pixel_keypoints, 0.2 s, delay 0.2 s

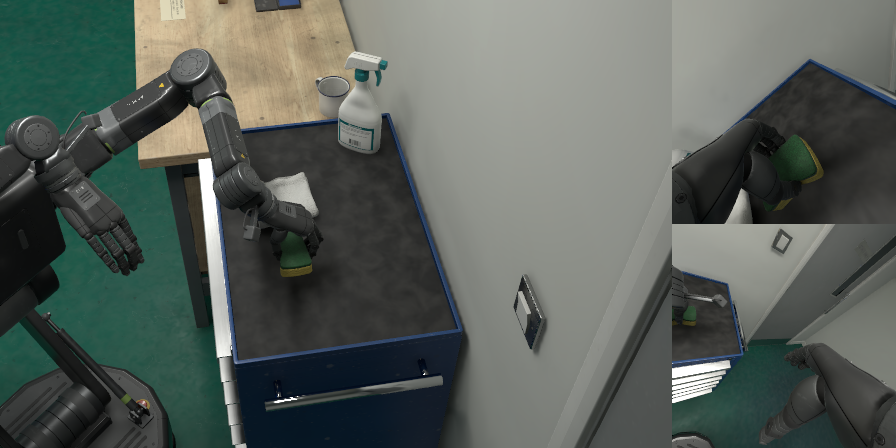R -380 34 1390, -1 67 74, 82 43 -38, 96, tips 15 -12 123, 21 106 124, 4 106 125, -13 107 122, -28 104 102. L -82 60 1697, -1 67 74, -99 10 -10, 43, tips 16 -15 125, 21 -74 126, 4 -73 126, -12 -69 122, -28 -69 109. Camera 1377, 1 -67 -74

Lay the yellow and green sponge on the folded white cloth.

R262456499 L451420543441481542463479540t499492499i500504499m500502500r500502500l500500500
